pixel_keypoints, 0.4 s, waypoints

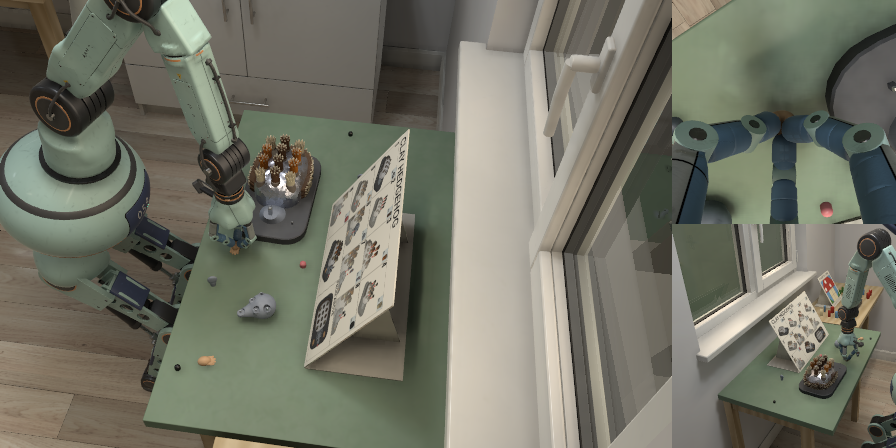R -214 34 1468, -2 62 78, 91 -31 27, 4, tips 0 -12 145, 6 4 142, -9 5 145. Base. Camera 1210, 2 -63 -78

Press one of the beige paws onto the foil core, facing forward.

R395474506397529506405525505t500507496i495497497m510494493 B500500500
